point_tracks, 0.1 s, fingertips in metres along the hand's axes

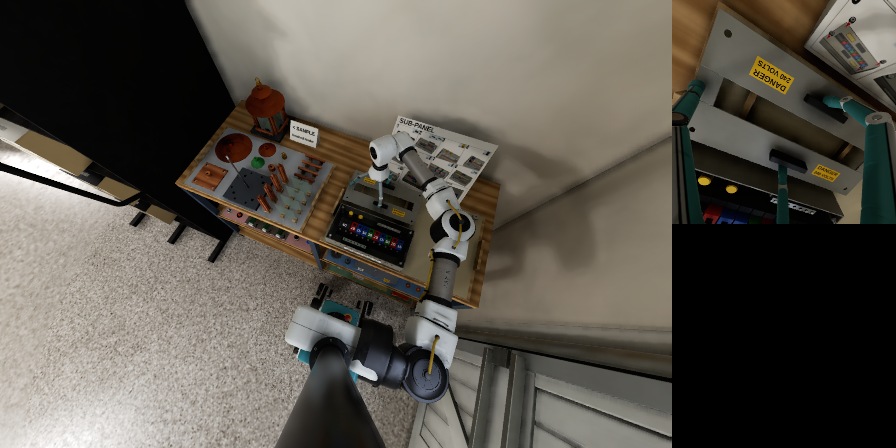R 189 -148 1060, 9 40 91, 92 32 -23, 167, tips 0 -125 186, 65 34 199, -63 34 199. Base. Camera 988, 0 -37 -93
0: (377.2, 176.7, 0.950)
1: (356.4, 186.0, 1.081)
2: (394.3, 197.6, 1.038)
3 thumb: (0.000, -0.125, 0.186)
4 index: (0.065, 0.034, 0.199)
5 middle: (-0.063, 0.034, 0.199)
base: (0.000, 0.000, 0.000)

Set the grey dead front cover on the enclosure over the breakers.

0: (377.5, 174.9, 0.938)
1: (358.1, 185.1, 1.068)
2: (393.4, 195.7, 1.027)
4 index: (0.053, 0.031, 0.200)
5 middle: (-0.050, 0.032, 0.200)
